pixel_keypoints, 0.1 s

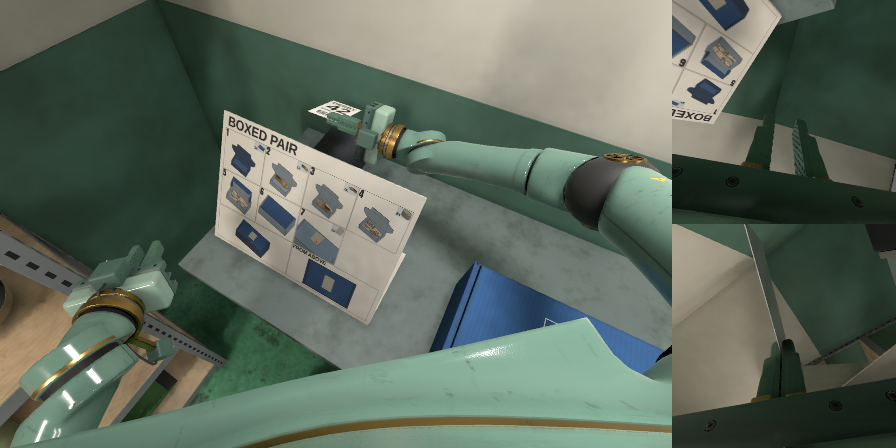R -5 -223 655, -86 -42 28, -17 76 62, 0. L -299 44 486, -21 -50 84, -96 24 -10, 20. Base. Head -12 57. Camera 650, 0 -54 -84

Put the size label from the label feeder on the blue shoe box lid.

R547371499 L282622498 B498499497 E499500
